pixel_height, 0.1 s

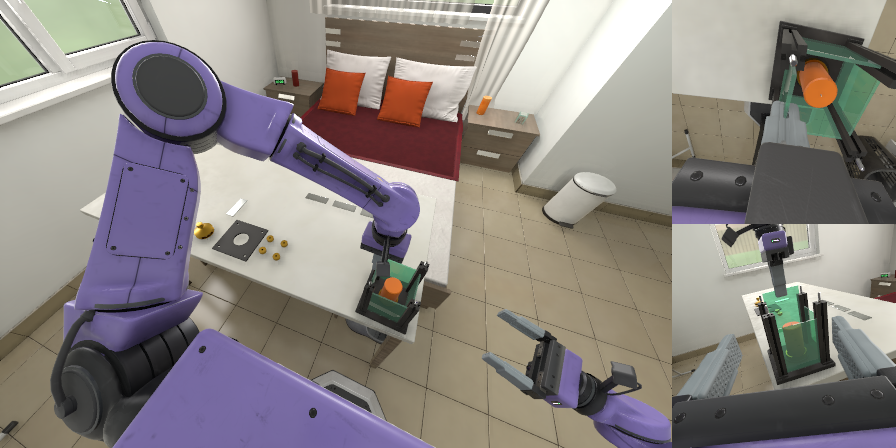R 330 499 115, -77 -4 63, 63 0 77, 94. L 107 504 283, 0 100 0, 91 0 -42, 3. Base. Camera 688, 0 77 63, 100 0 0

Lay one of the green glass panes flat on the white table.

R499336189 L378262186500500500497 B500500500
